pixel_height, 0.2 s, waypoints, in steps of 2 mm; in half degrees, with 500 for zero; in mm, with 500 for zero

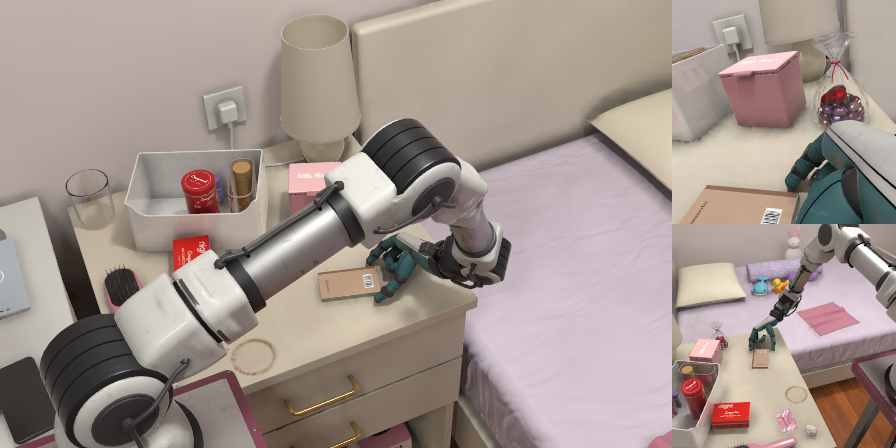R 23 1125 1062, -70 71 -9, -13 0 99, 52, tips 15 1 124, 15 92 125, 6 44 74, -10 40 66. Camera 1823, -3 68 73, 100 4 0

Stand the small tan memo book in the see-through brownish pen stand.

R376278347500500500501t500500500i500500500m500500500r500500501
